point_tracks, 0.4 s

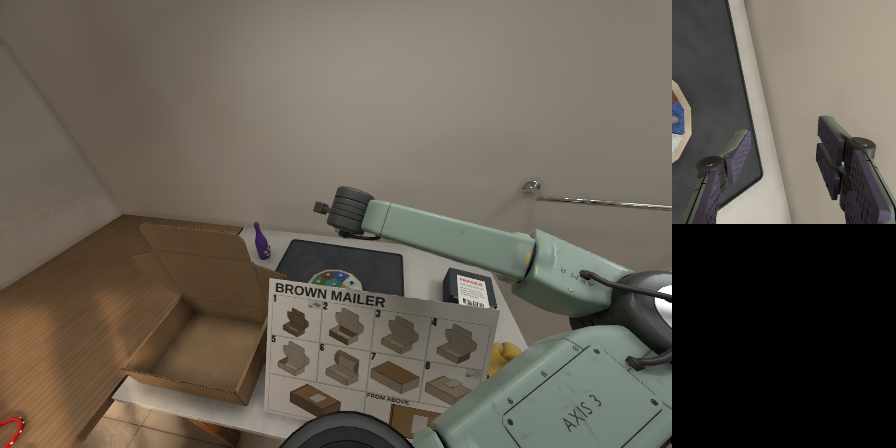R 42 -10 627, 7 5 100, 29 -96 3, 60. Base. Camera 1360, 0 -79 -61
0: (349.8, 216.1, 0.508)
1: (345.8, 233.1, 0.626)
2: (354.0, 205.9, 0.628)
base: (0.000, 0.000, 0.000)

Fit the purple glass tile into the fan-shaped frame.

0: (353.6, 217.0, 0.512)
1: (349.0, 229.8, 0.634)
2: (357.3, 202.7, 0.629)
